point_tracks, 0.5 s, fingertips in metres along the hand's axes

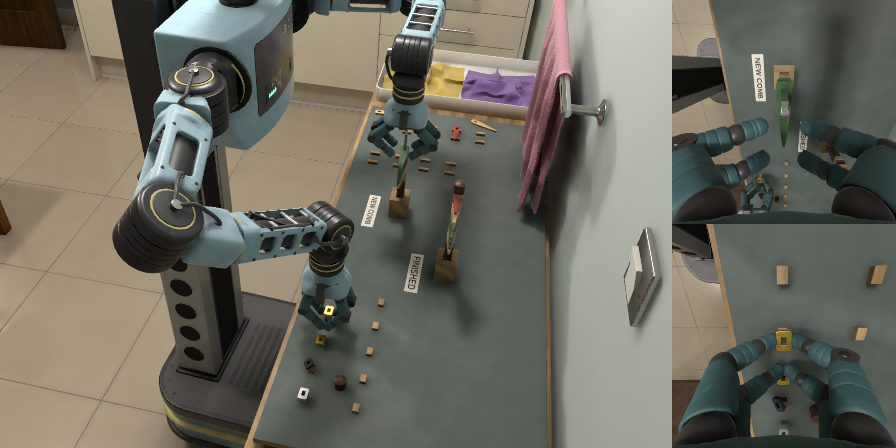R -17 171 1226, -1 75 66, 98 15 -16, 10, tips 19 -13 130, 19 13 131, -19 6 127, -19 -5 128. L 133 -136 1345, -1 75 66, 97 16 -16, 27, tips 19 22 109, 19 -21 109, -19 -21 108, -19 21 109. Base. Camera 976, 2 -75 -66
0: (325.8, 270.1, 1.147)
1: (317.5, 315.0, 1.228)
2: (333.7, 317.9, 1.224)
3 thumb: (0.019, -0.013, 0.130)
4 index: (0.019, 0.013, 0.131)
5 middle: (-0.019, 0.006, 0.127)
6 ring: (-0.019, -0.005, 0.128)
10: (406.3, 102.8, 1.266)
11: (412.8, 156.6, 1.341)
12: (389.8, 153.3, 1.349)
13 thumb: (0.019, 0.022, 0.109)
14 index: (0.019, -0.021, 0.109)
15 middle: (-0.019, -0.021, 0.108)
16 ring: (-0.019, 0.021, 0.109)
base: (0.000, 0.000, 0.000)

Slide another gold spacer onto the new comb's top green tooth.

0: (325.5, 264.9, 1.140)
1: (319.9, 310.9, 1.221)
2: (330.6, 312.8, 1.218)
3 thumb: (0.019, -0.002, 0.126)
4 index: (0.019, -0.005, 0.122)
5 middle: (-0.019, -0.004, 0.123)
6 ring: (-0.019, 0.004, 0.123)
10: (407.9, 89.1, 1.245)
11: (414.4, 144.5, 1.320)
12: (390.8, 141.2, 1.328)
14 index: (0.019, -0.022, 0.109)
15 middle: (-0.019, -0.022, 0.108)
16 ring: (-0.019, 0.022, 0.109)
